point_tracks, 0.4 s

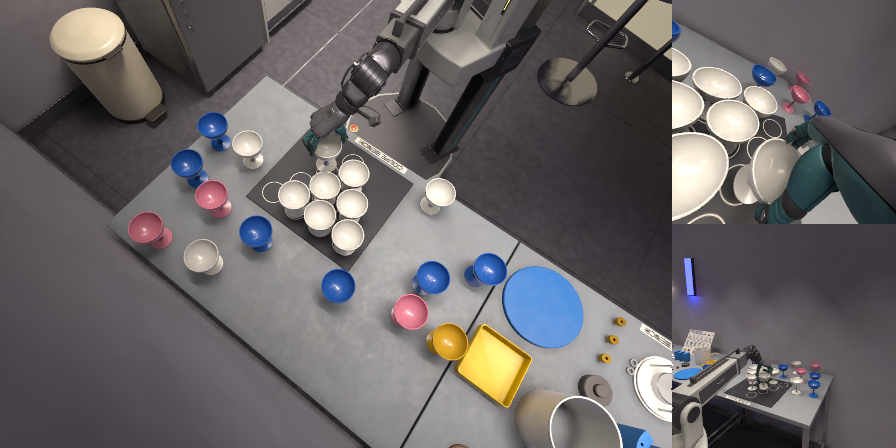R -29 -223 977, -5 36 93, -92 35 -18, 81, tips 16 -2 122, 24 94 122, 6 93 123, -8 28 65, -16 31 57. Base. Camera 981, 5 -34 -94
0: (325.9, 117.4, 0.865)
1: (341.2, 139.3, 0.986)
2: (308.4, 150.2, 0.967)
3: (0.016, -0.002, 0.122)
4: (0.024, 0.094, 0.122)
5: (0.006, 0.093, 0.123)
6: (-0.008, 0.028, 0.065)
7: (-0.016, 0.031, 0.057)
base: (0.000, 0.000, 0.000)

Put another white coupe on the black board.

0: (329.4, 122.2, 0.867)
1: (341.7, 144.5, 0.987)
2: (313.8, 154.0, 0.971)
3: (0.015, 0.010, 0.123)
4: (0.023, 0.083, 0.123)
5: (0.006, 0.090, 0.123)
6: (-0.008, 0.028, 0.063)
7: (-0.016, 0.031, 0.058)
